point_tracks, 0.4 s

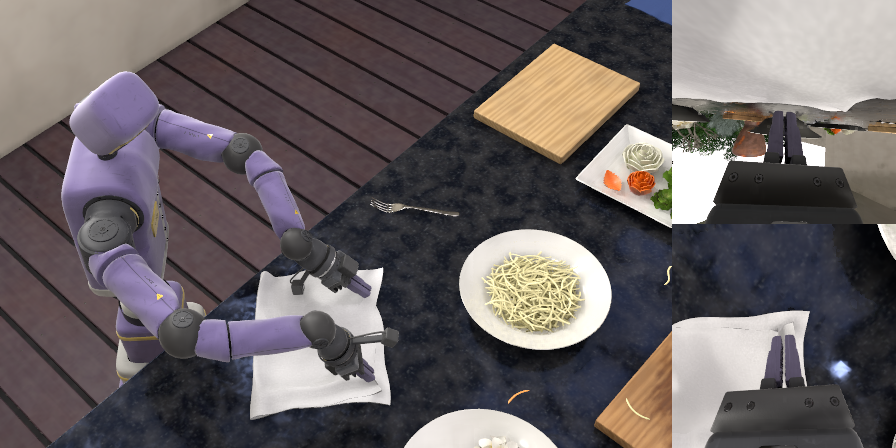R 58 273 1591, 51 53 68, 10 75 -66, 3. L 57 133 1750, 75 53 41, 19 -75 63, 2. Camera 1440, -6 -65 -75
0: (333.5, 343.8, 1.509)
1: (366.0, 367.0, 1.598)
2: (367.5, 377.7, 1.583)
10: (318.3, 258.3, 1.701)
11: (364.1, 284.5, 1.757)
12: (362.2, 293.3, 1.743)

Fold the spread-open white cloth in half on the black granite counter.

0: (331.8, 346.3, 1.508)
1: (364.9, 369.9, 1.596)
2: (365.9, 382.5, 1.579)
10: (318.4, 264.3, 1.714)
11: (364.2, 289.6, 1.769)
12: (361.9, 299.9, 1.753)
